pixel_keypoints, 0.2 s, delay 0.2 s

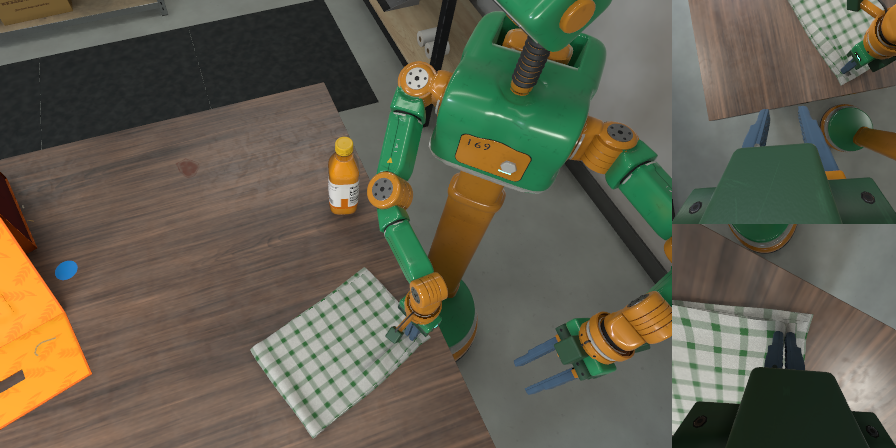R 165 239 1057, 0 53 85, 64 66 -41, 2. L 318 249 797, -43 55 71, -22 -83 51, 35. Camera 1043, 0 -52 -85

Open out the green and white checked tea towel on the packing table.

R568611472559640474563649476 L748684500
